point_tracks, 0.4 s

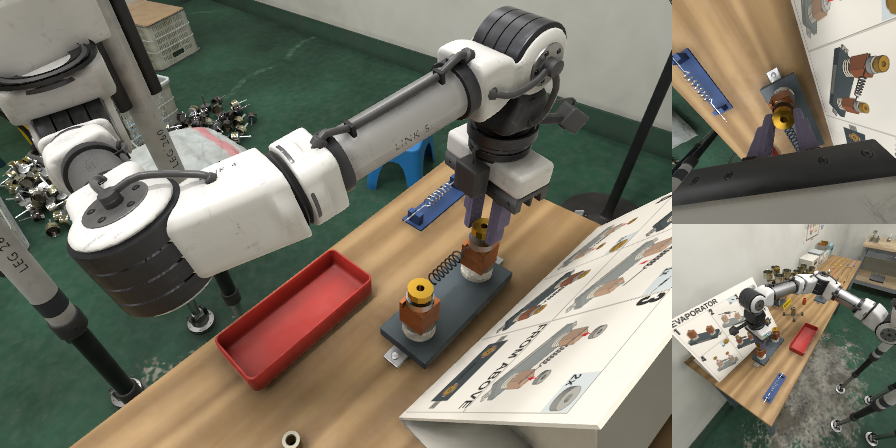R 185 2 571, 9 71 70, 50 57 -65, 27. Camera 527, -10 -71 -70
0: (497.6, 144.9, 0.487)
1: (469.7, 213.8, 0.586)
2: (496.3, 235.4, 0.556)

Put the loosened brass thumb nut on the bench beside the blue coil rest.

0: (499.8, 141.7, 0.484)
1: (472.2, 215.7, 0.578)
2: (499.7, 228.7, 0.558)
